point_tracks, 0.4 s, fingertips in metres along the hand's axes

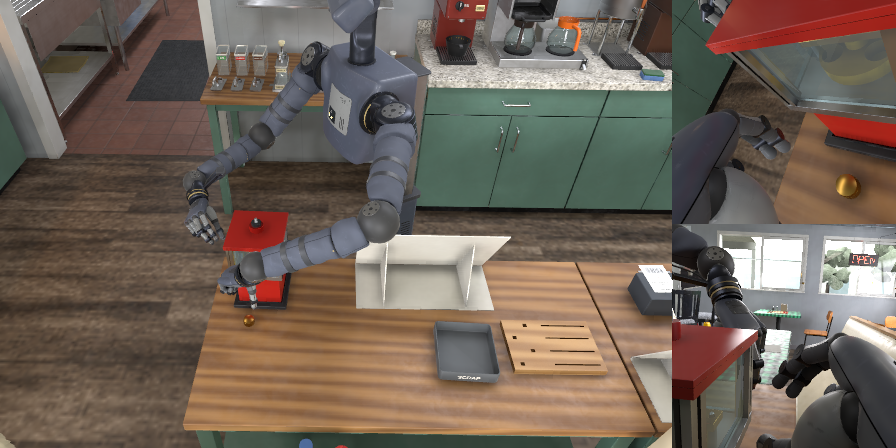R -348 38 1512, 54 84 -1, -22 13 -97, 41, tips 15 19 124, 24 75 125, 6 75 125, -10 40 66, -21 39 60. L -253 194 1405, -1 76 65, 70 47 -54, 76, tips 15 0 124, 23 -90 125, 6 -93 125, -10 -41 66, -22 -39 60. Base. Camera 2000, 1 -76 -65
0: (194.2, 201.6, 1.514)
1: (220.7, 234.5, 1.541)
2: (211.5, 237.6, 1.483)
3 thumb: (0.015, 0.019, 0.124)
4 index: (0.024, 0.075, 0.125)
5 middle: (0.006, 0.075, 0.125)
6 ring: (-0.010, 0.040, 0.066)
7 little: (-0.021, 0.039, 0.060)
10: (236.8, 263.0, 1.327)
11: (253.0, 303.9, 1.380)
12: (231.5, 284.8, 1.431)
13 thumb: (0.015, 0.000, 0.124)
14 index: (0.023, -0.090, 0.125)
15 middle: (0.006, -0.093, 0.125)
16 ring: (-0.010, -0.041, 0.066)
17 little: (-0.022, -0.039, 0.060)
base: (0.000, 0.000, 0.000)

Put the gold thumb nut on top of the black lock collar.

0: (194.1, 201.7, 1.514)
1: (220.6, 234.6, 1.542)
2: (211.4, 237.7, 1.483)
3 thumb: (0.015, 0.018, 0.124)
10: (240.1, 275.8, 1.389)
11: (252.6, 312.0, 1.448)
12: (237.4, 298.3, 1.486)
13 thumb: (0.015, -0.012, 0.125)
14 index: (0.023, -0.078, 0.125)
15 middle: (0.006, -0.080, 0.125)
16 ring: (-0.010, -0.041, 0.065)
17 little: (-0.021, -0.039, 0.059)
